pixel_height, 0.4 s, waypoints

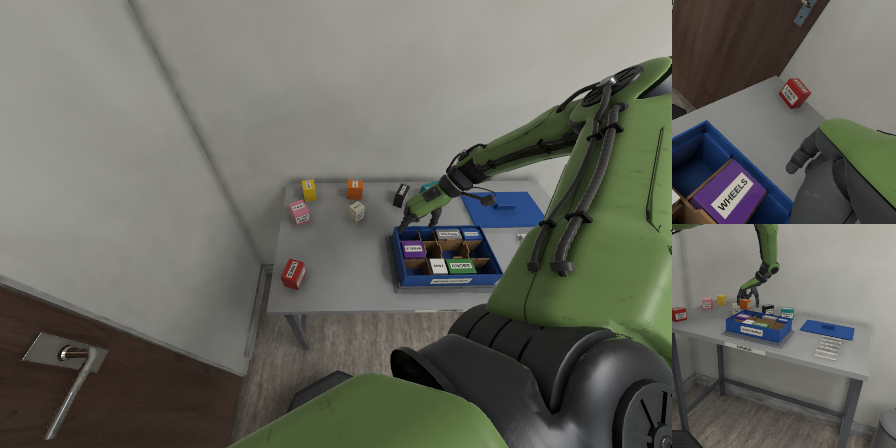R 231 560 423, 0 100 0, -98 0 -21, 55, tips 15 -1 124, 15 95 125, 7 43 74, -10 40 66. Base. Head -25 52. Camera 682, 0 79 61, 100 0 0

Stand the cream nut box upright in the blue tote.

R414227122500500500501t500500500i500501500m500500499r500500500 B548505623
